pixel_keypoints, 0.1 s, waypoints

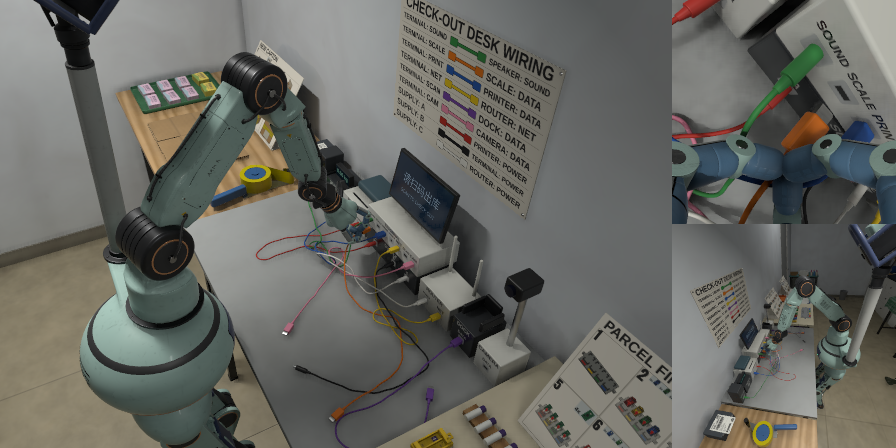R 66 25 1565, 50 51 70, 71 23 -67, 0, tips 0 -8 133, 7 3 130, -6 6 134. Base. Camera 1112, 0 -77 -63

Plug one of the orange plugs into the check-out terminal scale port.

R502477500522511498524512502t500505497i497499498m507493494 B500500500
